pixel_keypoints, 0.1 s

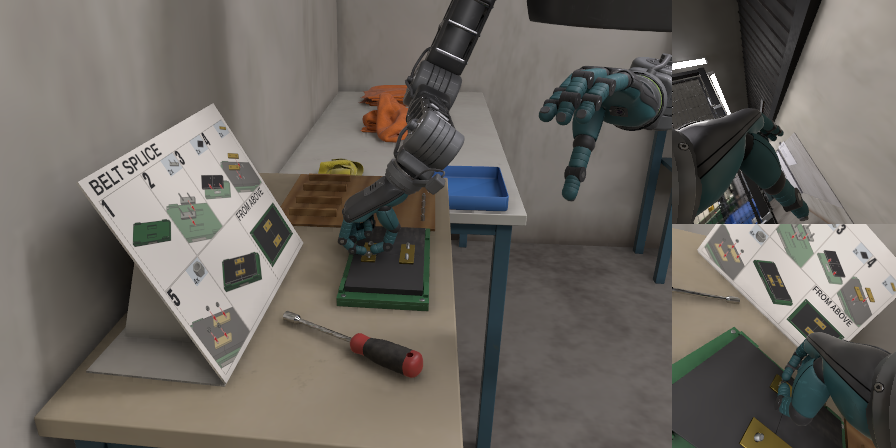R 53 52 1029, 4 88 47, -100 1 6, 1, tips 17 35 107, 19 55 108, 7 46 63, -10 43 56. L 227 -71 609, -53 78 -33, 40 58 71, 96, tips 15 12 123, 21 -106 124, 4 -106 125, -13 -107 122. Base. Camera 479, -2 -92 -39

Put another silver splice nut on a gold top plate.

R529448498538542501523546495t500496500i500503500r500500500 L770269500t500500500i500500500m500500500 B500500500
